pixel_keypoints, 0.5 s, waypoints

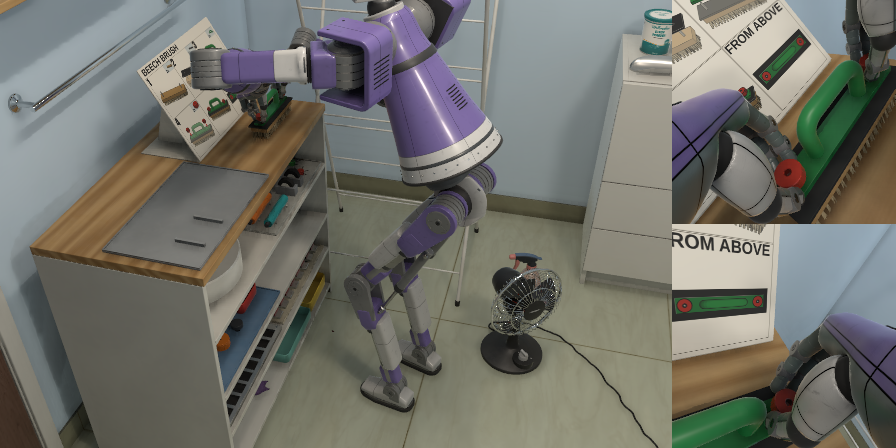R -178 -410 2300, -13 85 52, -41 -52 75, 19, tips 15 30 123, 23 61 124, 6 66 125, -10 40 63. L -226 -318 2178, 15 73 66, 65 43 -63, 19, tips 16 -30 124, 23 -66 125, 6 -63 124, -10 -40 62. Base. Camera 1081, -3 -81 -59

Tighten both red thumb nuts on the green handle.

R445247501447307499438299501t500493501i500507501m500504500r500500502 L415287498430342500417335500t500506500i501495500m500493500r500500502
